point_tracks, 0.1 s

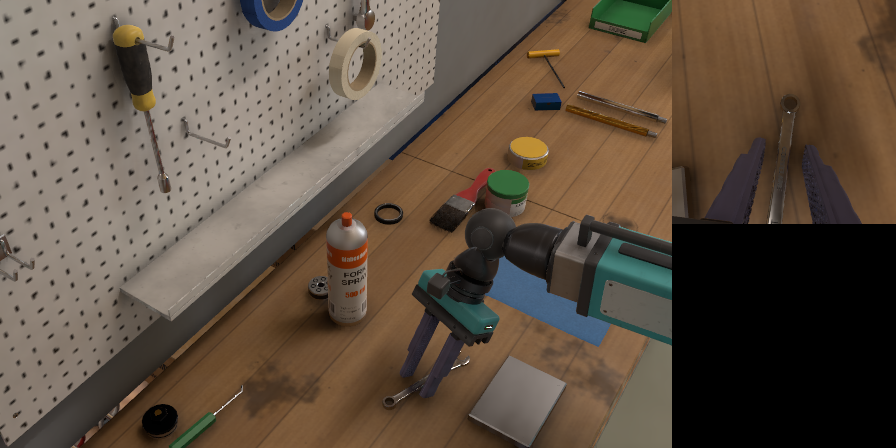R 129 242 1201, -34 85 40, -58 -52 63, 38. Camera 1890, -2 -76 -65
0: (448.4, 316.5, 1.153)
1: (429.9, 390.4, 1.183)
2: (406.0, 366.3, 1.219)

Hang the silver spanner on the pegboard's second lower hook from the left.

0: (447.9, 317.9, 1.155)
1: (429.5, 391.7, 1.185)
2: (405.5, 367.6, 1.221)
